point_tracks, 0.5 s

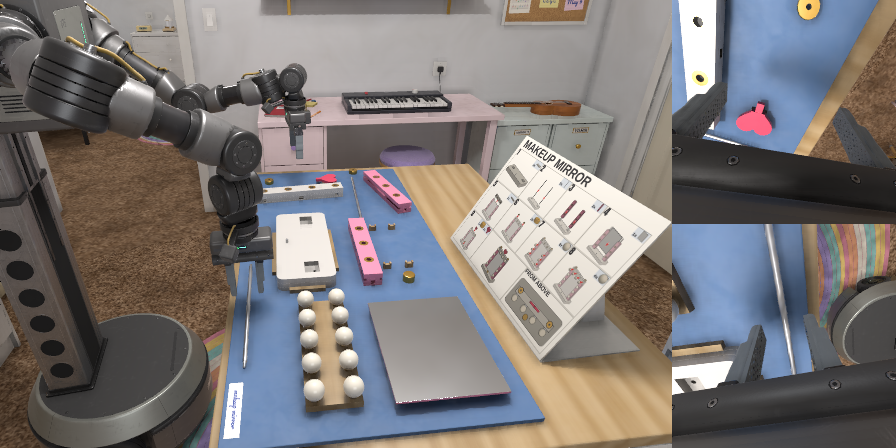R -174 124 889, 0 87 49, -98 10 -17, 40. L -121 -232 1385, 0 88 48, -23 -47 85, 110. Base. Camera 1386, 0 -88 -48
0: (239.9, 233.3, 0.830)
1: (261.7, 284.3, 0.894)
2: (230.5, 287.9, 0.883)
10: (293.7, 108.1, 1.328)
11: (292.2, 140.6, 1.441)
12: (298.8, 154.4, 1.330)
base: (0.000, 0.000, 0.000)

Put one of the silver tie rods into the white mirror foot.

0: (240.0, 236.3, 0.823)
1: (259.0, 282.8, 0.900)
2: (233.4, 296.4, 0.862)
10: (293.8, 108.0, 1.328)
11: (292.3, 140.6, 1.441)
12: (298.9, 154.4, 1.330)
